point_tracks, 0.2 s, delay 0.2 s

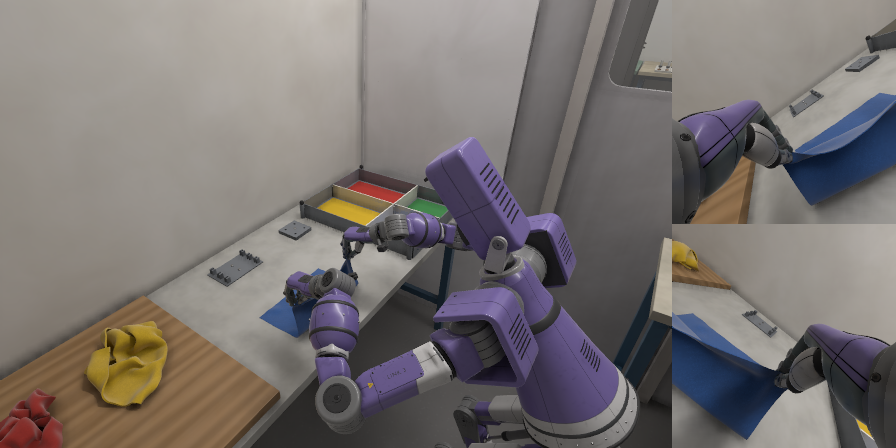R 37 106 1408, -28 72 63, -84 -50 20, 0, tips 15 38 125, 21 49 125, 5 48 126, -13 47 122. L -110 219 1219, -24 69 68, 73 59 -34, 0, tips 14 -39 125, 19 -49 125, 4 -49 127, -13 -47 122. Base. Camera 1760, -2 -85 -52
0: (357.0, 228.9, 1.332)
1: (348.5, 255.7, 1.406)
2: (343.5, 252.6, 1.410)
3: (0.015, 0.038, 0.125)
4: (0.021, 0.049, 0.125)
5: (0.005, 0.048, 0.126)
6: (-0.013, 0.047, 0.122)
10: (305.4, 272.6, 1.137)
11: (299.9, 299.7, 1.215)
12: (295.1, 295.3, 1.222)
13: (0.014, -0.039, 0.125)
14: (0.019, -0.049, 0.125)
15: (0.004, -0.049, 0.127)
16: (-0.013, -0.047, 0.122)
base: (0.000, 0.000, 0.000)

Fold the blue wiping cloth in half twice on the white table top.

0: (345.0, 229.9, 1.361)
1: (341.2, 257.9, 1.431)
2: (336.2, 255.4, 1.437)
3: (0.016, 0.055, 0.119)
4: (0.020, 0.040, 0.122)
5: (0.005, 0.042, 0.123)
6: (-0.013, 0.048, 0.122)
10: (291.2, 271.6, 1.169)
11: (290.7, 301.1, 1.240)
12: (285.8, 297.4, 1.249)
13: (0.016, -0.057, 0.119)
14: (0.019, -0.038, 0.121)
15: (0.005, -0.043, 0.123)
